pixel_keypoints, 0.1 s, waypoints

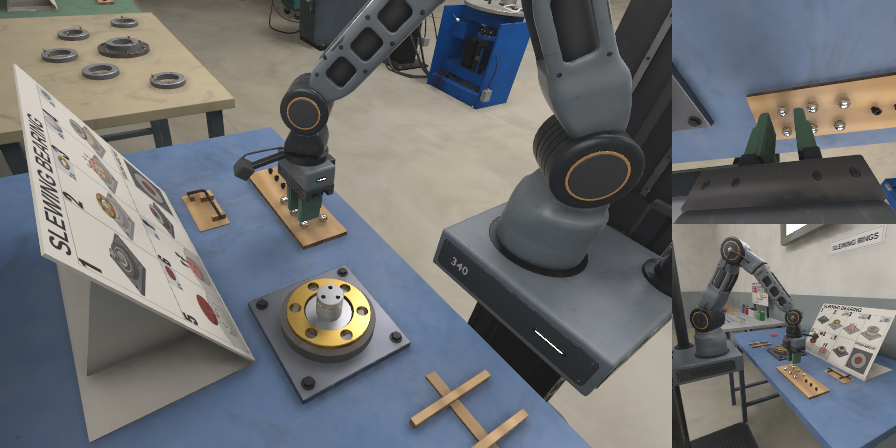R -56 -29 705, -9 77 63, -55 -57 61, 26. Base. Camera 482, 8 -77 -63

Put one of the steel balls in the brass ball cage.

R470397514475497511460474515 B501500500
